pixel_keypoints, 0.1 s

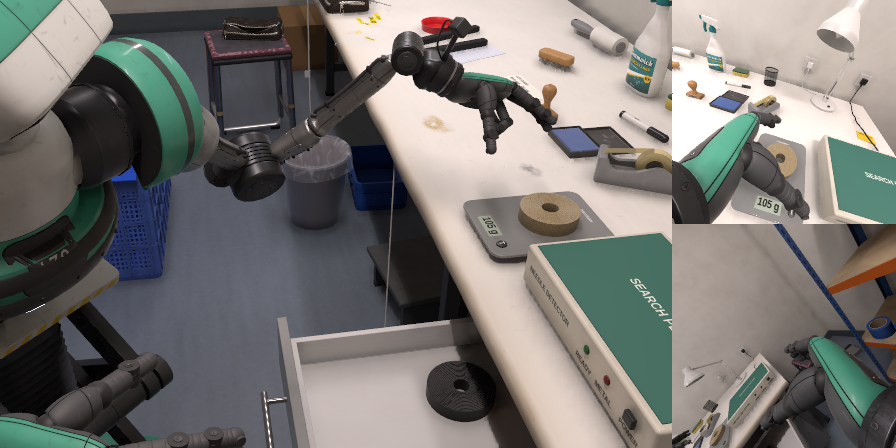R -118 139 555, 72 -26 65, 69 39 -61, 96, tips 15 -12 123, 21 106 124, 4 106 125, -13 107 122, -28 104 102. L 293 -139 1127, 48 87 -13, -78 36 -52, 96, tips 14 23 118, 23 -117 119, 4 -120 123, -8 -23 82, -19 -31 95. Camera 958, 1 -83 -56

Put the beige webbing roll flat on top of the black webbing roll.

R196867500 L668301501685419515724377519t500500500i500500500m500500500r500499496l503501496
